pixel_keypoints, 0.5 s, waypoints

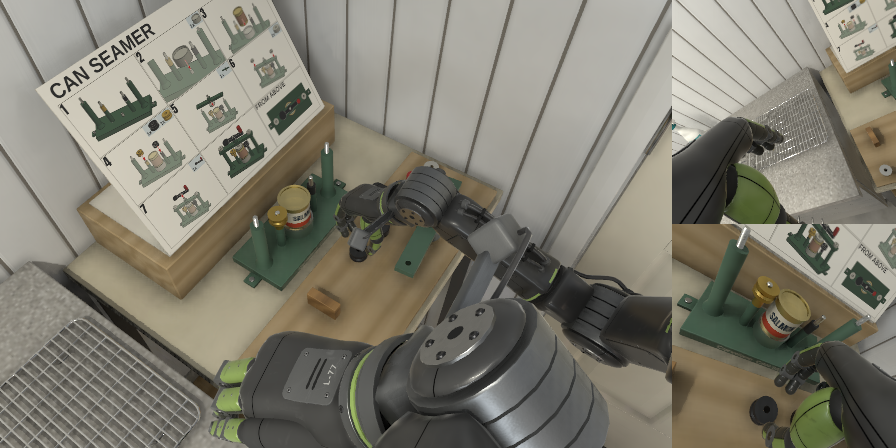R 40 25 929, 0 60 80, -65 -61 46, 39, tips 15 20 124, 24 74 126, 6 74 126, -10 40 66, -21 39 60. L -17 146 426, 1 60 80, 92 31 -24, 96, tips 15 12 123, 21 -106 124, 4 -106 125, -13 -107 122, -28 -104 102. Base. Camera 825, -1 -60 -80

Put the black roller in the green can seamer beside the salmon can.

R524473533534554529510520530t500499500i500500500m500500500r500500500l500500500 L470683500 B500500500
